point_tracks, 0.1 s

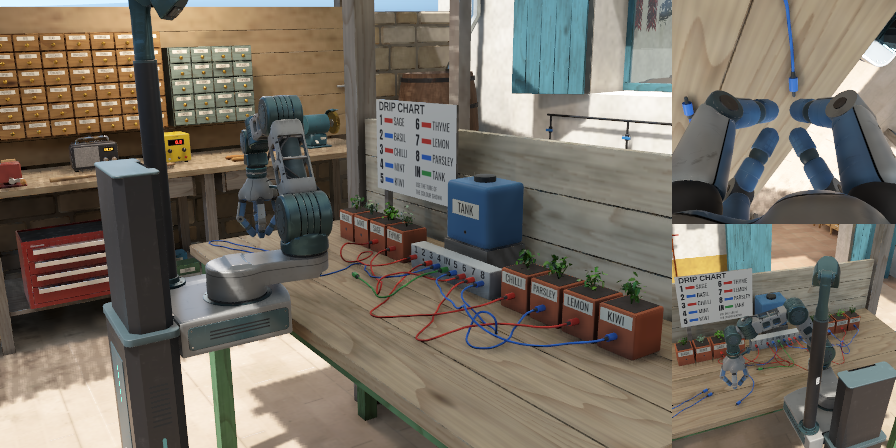R -221 19 1999, 4 97 24, -97 9 -21, 23, tips 0 -21 158, 21 0 157, 0 21 157, -21 0 157. Base. Camera 1466, -3 -97 -24
0: (256.8, 189.2, 1.970)
1: (266.7, 228.9, 2.003)
2: (252.1, 230.2, 1.994)
3: (0.000, -0.021, 0.158)
4: (0.021, 0.000, 0.157)
5: (0.000, 0.021, 0.157)
6: (-0.021, 0.000, 0.157)
base: (0.000, 0.000, 0.000)

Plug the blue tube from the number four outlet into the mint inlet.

0: (259.3, 196.1, 1.965)
1: (269.2, 235.7, 1.999)
2: (254.6, 237.2, 1.989)
4: (0.022, 0.000, 0.157)
5: (0.000, 0.022, 0.157)
